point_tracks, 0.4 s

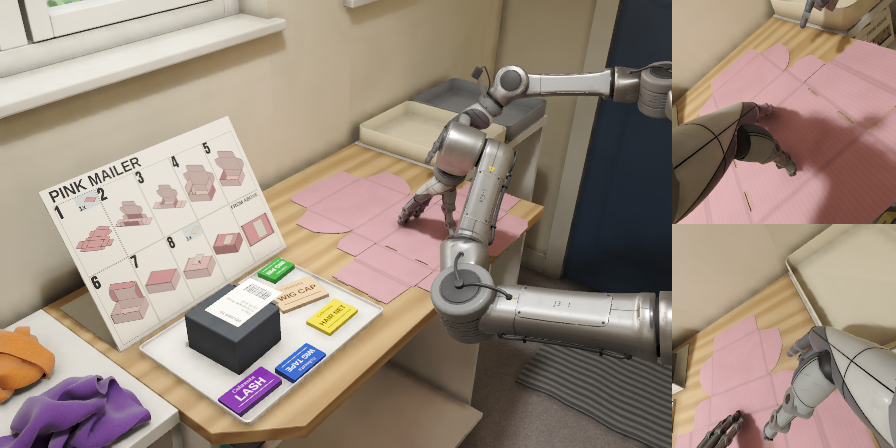R 255 -170 1604, -52 79 -33, -39 13 91, 74, tips 9 -10 133, 16 112 134, 6 47 80, -11 43 71. L 237 12 1438, 25 90 35, 60 14 -79, 104, tips 15 -32 136, 28 -149 112, 4 -161 116, -18 -151 110. Base. Camera 1591, 0 -85 -52
0: (464.0, 115.7, 1.644)
1: (451.8, 147.8, 1.562)
2: (431.0, 156.5, 1.647)
3: (0.009, -0.010, 0.133)
4: (0.016, 0.112, 0.134)
5: (0.006, 0.047, 0.080)
6: (-0.011, 0.043, 0.071)
10: (433.7, 177.2, 1.396)
11: (466.5, 233.1, 1.389)
12: (424.5, 224.7, 1.486)
13: (0.015, -0.032, 0.136)
14: (0.028, -0.149, 0.112)
15: (0.004, -0.161, 0.116)
16: (-0.018, -0.151, 0.110)
base: (0.000, 0.000, 0.000)

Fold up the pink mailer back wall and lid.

0: (464.0, 115.7, 1.644)
1: (451.7, 147.8, 1.562)
2: (430.9, 156.5, 1.647)
5: (0.007, 0.047, 0.081)
10: (443.4, 182.2, 1.385)
11: (477.6, 238.0, 1.376)
12: (434.8, 230.6, 1.474)
14: (0.028, -0.150, 0.111)
15: (0.008, -0.162, 0.113)
